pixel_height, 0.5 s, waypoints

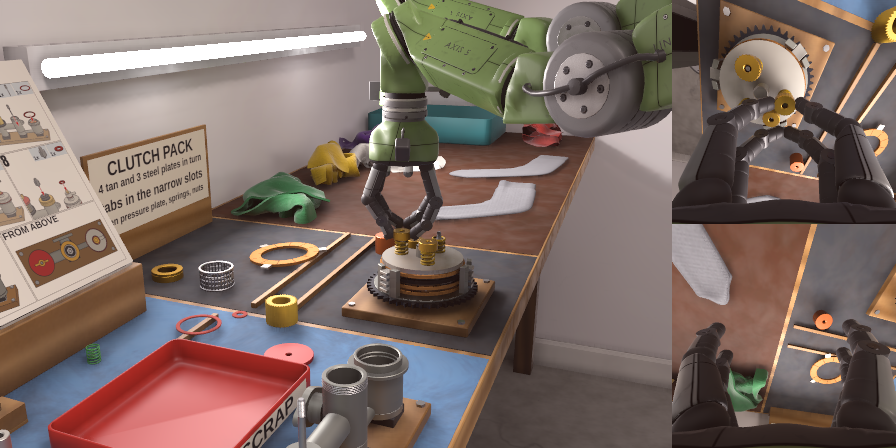R 107 250 1184, -1 100 0, -14 0 -99, 126, tips 18 -74 147, 18 74 147, -18 74 147, -18 -74 147. L 89 288 920, 0 100 0, -99 0 14, 18, tips 18 18 147, 18 -17 146, -18 -6 143, -18 7 143. Base. Camera 391, 0 29 96, 100 1 0

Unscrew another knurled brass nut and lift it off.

R399159141 L390226104500367500485t500487495i500517493m500506497r500493497 B500500500
